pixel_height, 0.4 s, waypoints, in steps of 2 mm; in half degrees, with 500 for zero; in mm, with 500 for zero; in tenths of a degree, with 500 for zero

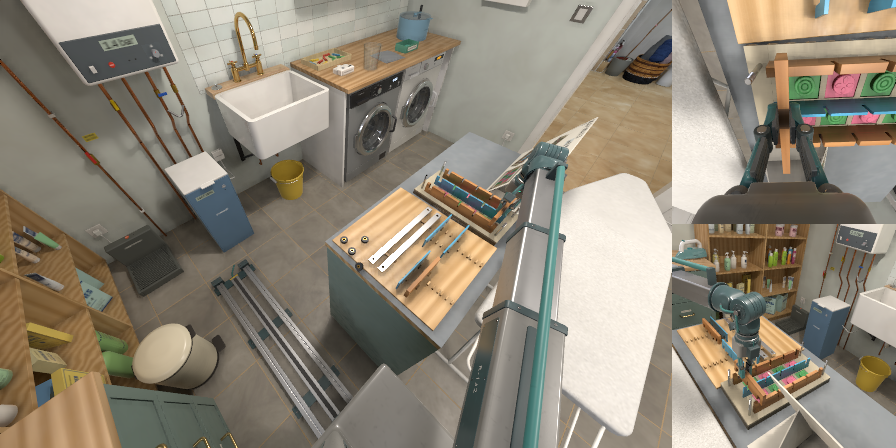R 602 660 580, -1 100 0, -66 0 76, 11. Base. Camera 1613, 0 79 62, 100 0 0

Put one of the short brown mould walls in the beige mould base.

R500212467500500500489
